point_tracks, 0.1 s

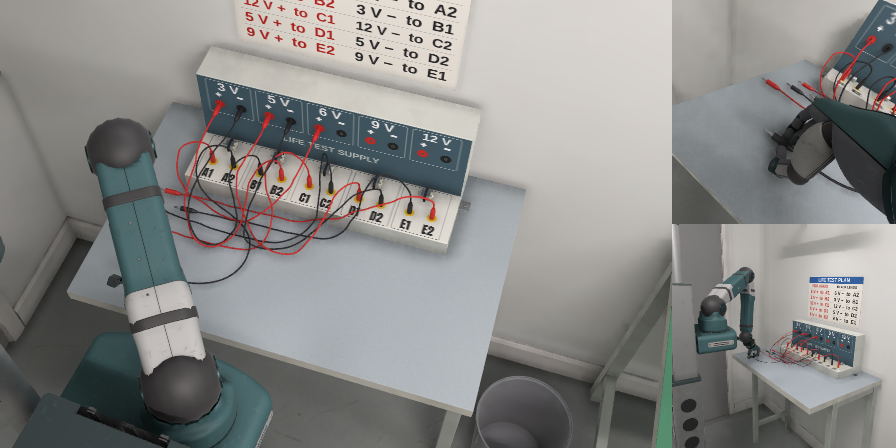R -379 106 1756, -33 49 81, 11 -83 55, 4, tips 18 33 106, 18 61 107, 7 44 74. Base. Camera 1517, 0 -55 -83
0: (160.2, 247.4, 1.660)
1: (148.9, 279.9, 1.749)
2: (151.6, 269.6, 1.763)
3: (0.018, 0.033, 0.106)
4: (0.018, 0.061, 0.107)
5: (0.007, 0.044, 0.074)
base: (0.000, 0.000, 0.000)

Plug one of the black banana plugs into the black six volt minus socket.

0: (160.7, 247.6, 1.663)
1: (149.5, 279.4, 1.753)
2: (151.8, 270.5, 1.765)
3: (0.018, 0.034, 0.106)
4: (0.019, 0.058, 0.107)
